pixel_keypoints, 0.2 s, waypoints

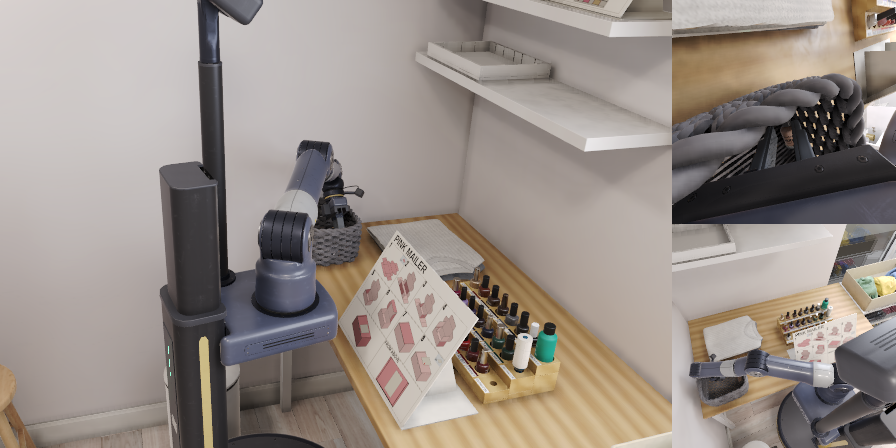R 15 45 2139, 16 97 -18, 27 -22 -94, 23. Base. Camera 1034, 4 -90 -44

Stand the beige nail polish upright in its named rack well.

R498468499502524500506520500 B500500500
